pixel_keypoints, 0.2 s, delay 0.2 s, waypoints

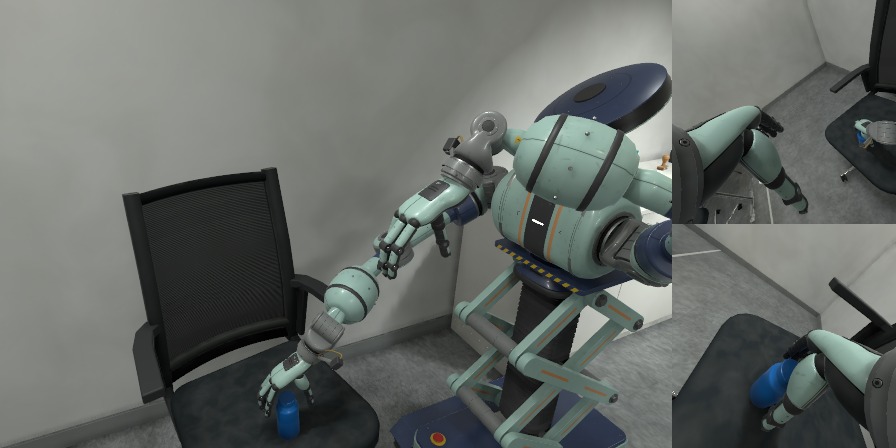R -114 437 1046, 1 91 41, -96 13 -26, 92, tips 15 -7 124, 21 100 126, 4 101 125, -12 101 122. L 129 55 706, 1 91 41, 91 -17 37, 96, tips 15 12 123, 21 -106 124, 4 -106 125, -13 -107 122. Camera 1388, 0 -91 -41

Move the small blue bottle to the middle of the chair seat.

R451716504477764505428782503t500499500i500501500m500500500r500500500 L583445499
